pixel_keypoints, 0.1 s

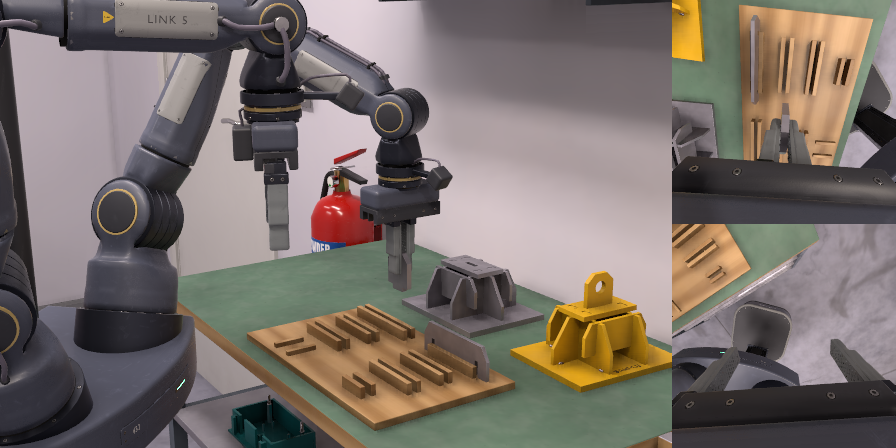R -67 1 1063, 2 97 25, 10 25 -96, 110. L 95 60 1393, 2 97 25, -86 14 -49, 8. Base. Camera 575, -2 -97 -25

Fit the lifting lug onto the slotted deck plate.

R437342500 L573433520568552521579548518
